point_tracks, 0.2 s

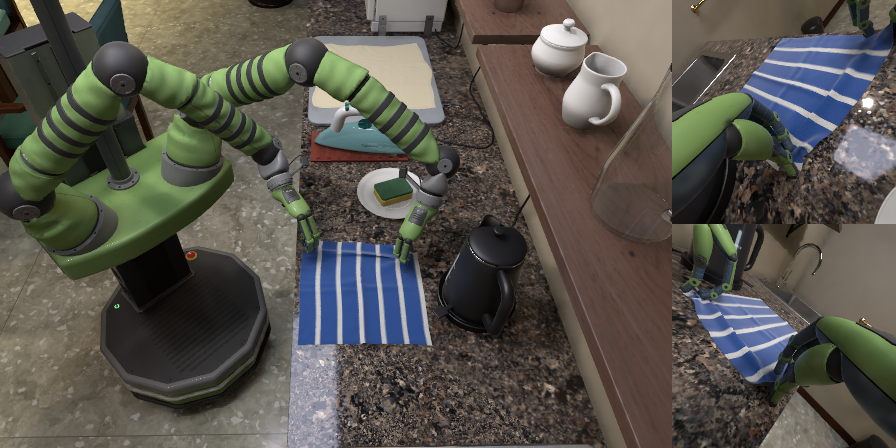R -75 46 1236, 16 84 51, 44 41 -80, 24, tips 15 22 147, 23 61 144, 6 61 144. L 183 66 1234, 3 60 80, 50 -70 51, 15, tips 15 -27 146, 22 -58 143, 6 -54 143. Camera 991, 1 -65 -76
0: (296.0, 200.3, 1.174)
1: (302.0, 237.6, 1.253)
2: (308.9, 245.2, 1.218)
3: (0.015, 0.022, 0.147)
4: (0.023, 0.061, 0.144)
5: (0.006, 0.061, 0.144)
10: (411.4, 220.4, 1.138)
11: (410.0, 244.2, 1.243)
12: (404.3, 254.2, 1.225)
13: (0.015, -0.027, 0.146)
14: (0.022, -0.058, 0.143)
15: (0.006, -0.054, 0.143)

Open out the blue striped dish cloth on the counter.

0: (296.0, 200.3, 1.174)
1: (302.0, 237.5, 1.253)
2: (308.9, 245.2, 1.218)
3: (0.015, 0.021, 0.146)
10: (411.4, 220.5, 1.139)
11: (409.9, 244.4, 1.243)
12: (404.3, 254.1, 1.226)
13: (0.015, -0.027, 0.147)
14: (0.023, -0.058, 0.143)
15: (0.006, -0.052, 0.143)
